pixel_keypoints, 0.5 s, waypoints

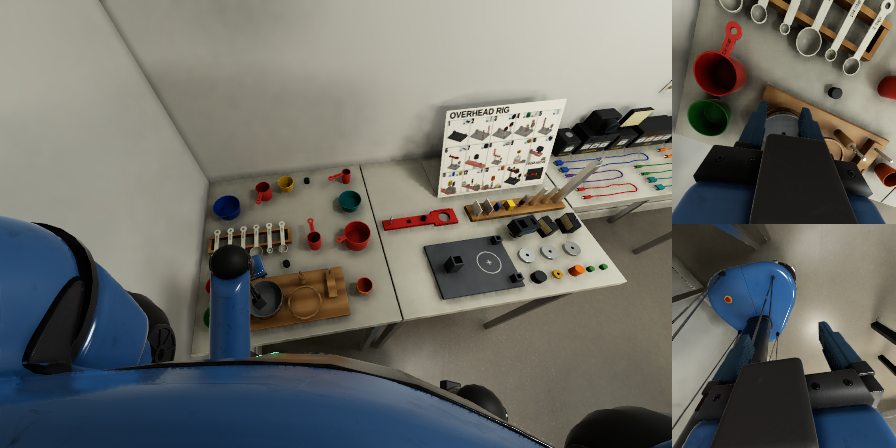R 230 420 626, 0 53 85, 98 18 -11, 94. L -234 148 756, -10 31 94, 92 -34 21, 46. Base. Head 12 58. Camera 808, 0 -53 -85

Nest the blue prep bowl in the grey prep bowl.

R617772501 L386484641407498620387509622 B500500500
